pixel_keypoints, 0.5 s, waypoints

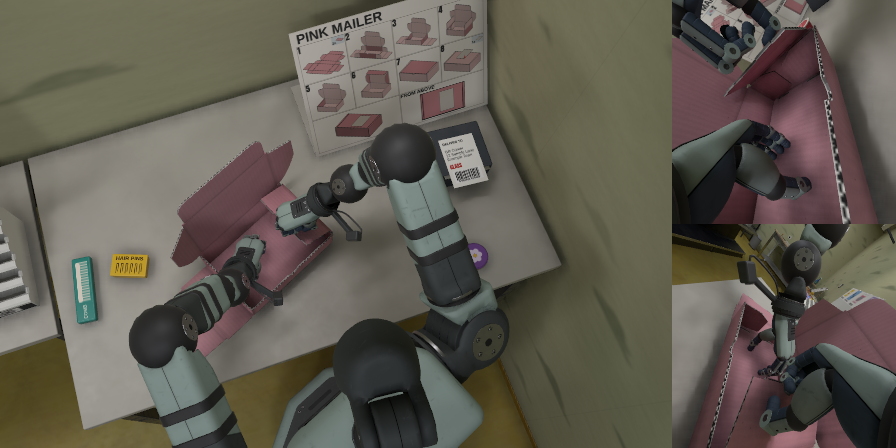R -88 16 1310, -12 35 93, -97 17 -19, 4, tips 13 15 90, 16 26 70, 5 37 62, -9 33 56. L -166 82 1375, 0 32 95, -14 94 -31, 45, tips 13 -10 105, 18 -67 106, 3 -69 106, -10 -69 102. Base. Camera 2143, 0 -33 -95

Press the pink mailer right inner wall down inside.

R454490518455520516448524516t500501500i500500500m500500500r500500500 L415537509419580509425541507t501498500i500500499m501500501r500500500
